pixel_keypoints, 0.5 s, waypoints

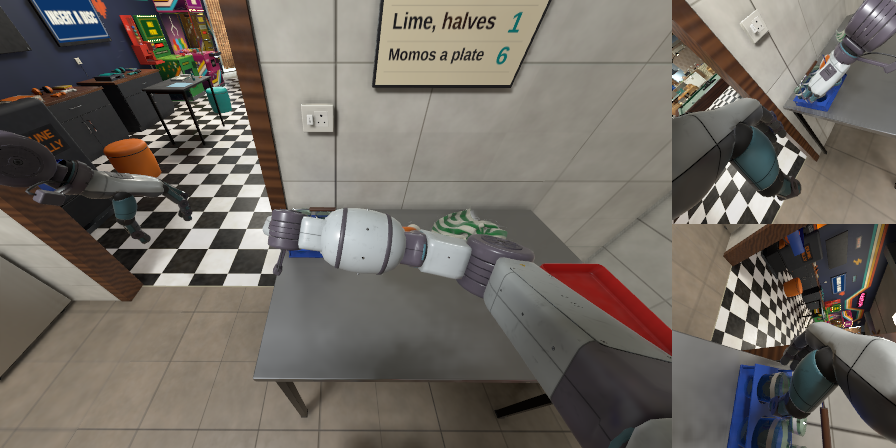R -144 39 751, 32 23 92, -85 -37 38, 62, tips 22 17 153, 30 99 155, 6 99 155. L -432 1 566, 0 73 68, -57 56 -60, 80, tips 22 -8 153, 30 -108 155, 5 -108 154. Base. Head 0 43. Camera 1501, 0 -73 -68

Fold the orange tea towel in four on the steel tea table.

R453429380470487363456468379t500504500i500497499m500496500 L300439500310516504347484496t500500500i500500500m500500500 B500500500
